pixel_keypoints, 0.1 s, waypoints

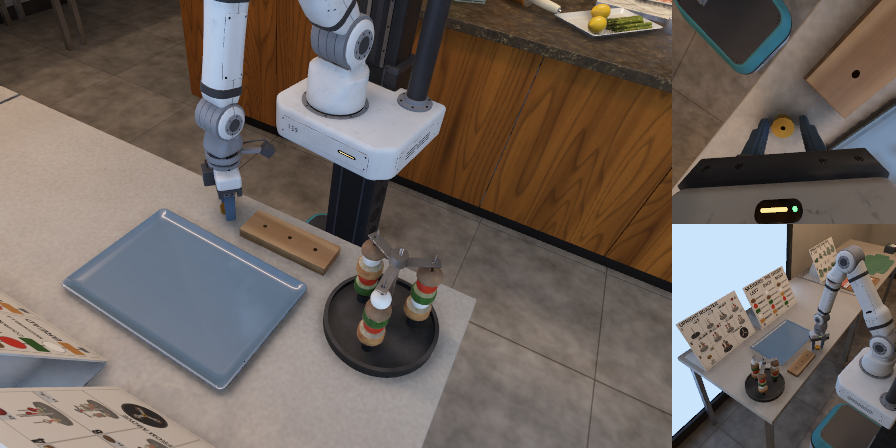R -233 -37 998, -10 71 70, 33 68 -65, 44. Base. Camera 708, 10 -71 -70

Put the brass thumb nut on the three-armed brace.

R388407502390461499395487504 B500500500
